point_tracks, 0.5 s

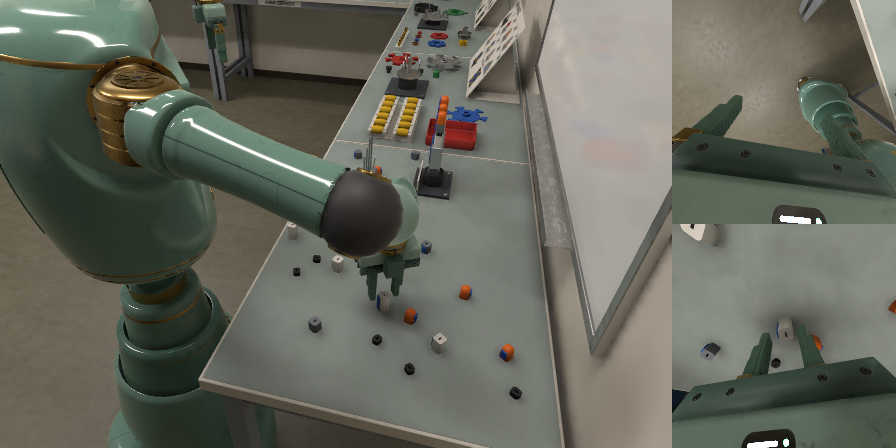R 92 129 911, -1 78 62, 97 -14 19, 36. L -315 -461 1255, 0 79 61, 42 56 -72, 110. Base. Camera 711, 0 -79 -61
0: (387.3, 242.4, 0.836)
1: (368.6, 292.2, 0.905)
2: (396.2, 287.3, 0.916)
10: (209.1, 0.7, 1.181)
11: (222.4, 57.0, 1.208)
12: (210.7, 42.5, 1.301)
base: (0.000, 0.000, 0.000)

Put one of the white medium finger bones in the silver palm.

0: (386.3, 252.6, 0.851)
1: (368.5, 300.8, 0.920)
2: (395.7, 295.9, 0.930)
10: (209.1, 0.7, 1.181)
11: (222.3, 57.0, 1.208)
12: (210.7, 42.6, 1.301)
base: (0.000, 0.000, 0.001)
